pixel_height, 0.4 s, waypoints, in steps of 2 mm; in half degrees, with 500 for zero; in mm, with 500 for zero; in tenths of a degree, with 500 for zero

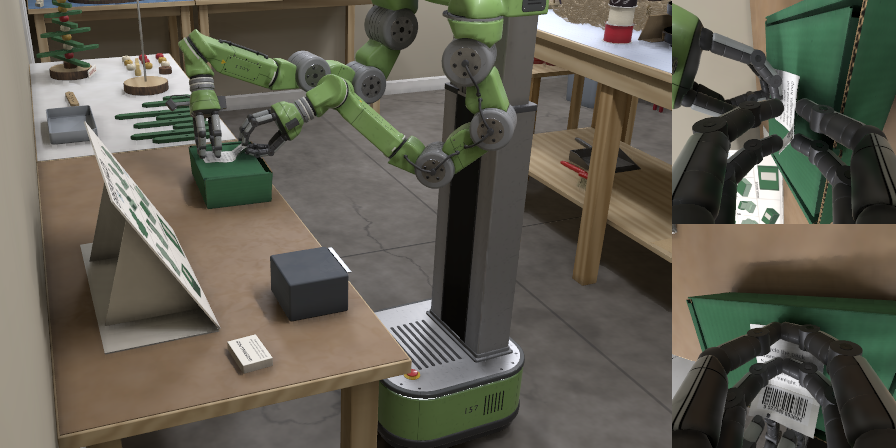R -301 648 1783, 12 90 -42, -28 44 85, 0, tips 19 -7 146, 18 2 145, -18 3 145, -18 -6 147. L -216 632 1807, -86 43 -28, 41 90 12, 9, tips 18 17 146, 18 -8 144, -18 -8 143, -18 15 146. Base. Camera 1574, 0 42 91, 100 -1 0

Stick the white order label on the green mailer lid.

R209156457501500499500t500530480i500461468m500460468r500543465 L244141473506500485491t500493498i500503500m500504500r500489496 B500500500
